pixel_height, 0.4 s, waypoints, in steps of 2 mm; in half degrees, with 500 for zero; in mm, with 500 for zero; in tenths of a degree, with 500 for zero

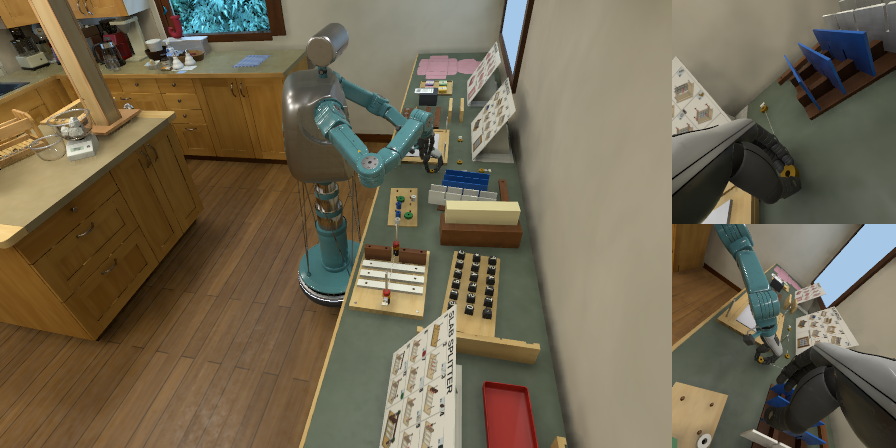R 291 814 1412, -1 100 0, 54 0 84, 35, tips 15 22 124, 21 72 125, 4 72 125. L 370 1015 1599, 0 100 0, -100 0 10, 17, tips 15 -30 124, 21 -61 125, 4 -62 126. Base. Camera 1893, -6 63 77, 100 9 0

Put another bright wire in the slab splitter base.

R437146539500494499501t500500500i500499500m500500500 L423169439500499500485t500486496i500507498m500506498 B500500500
